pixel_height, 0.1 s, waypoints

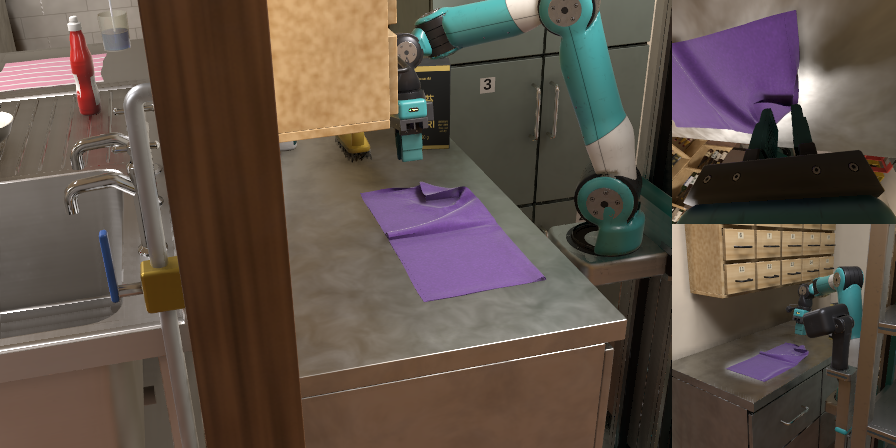R 108 611 1472, 5 97 -23, -21 23 95, 20. Camera 690, -2 46 89, 100 5 0

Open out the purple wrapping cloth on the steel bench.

R417151091517500503500
